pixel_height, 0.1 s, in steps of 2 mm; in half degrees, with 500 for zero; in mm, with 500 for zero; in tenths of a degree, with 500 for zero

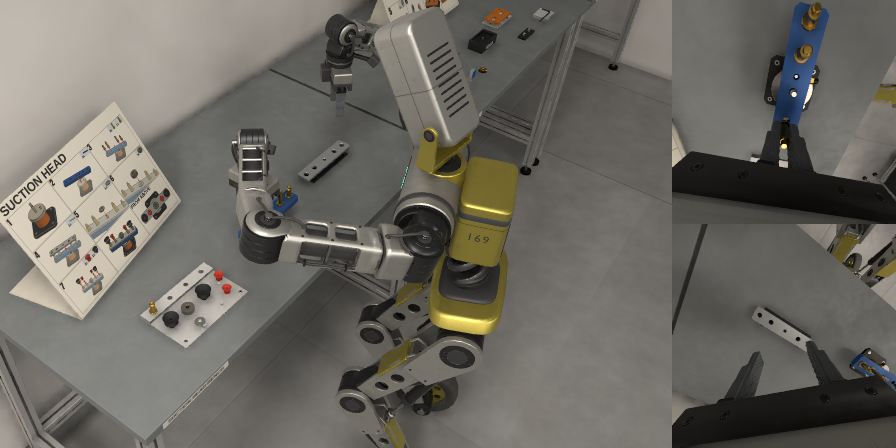R 55 1067 1563, 0 100 0, 19 0 -98, 60. L -131 1169 1250, 0 100 0, 82 0 -58, 11. Base. Camera 2118, 3 69 72, 100 -5 0

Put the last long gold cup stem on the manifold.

R336103526 L254213474500500500489 B500500500
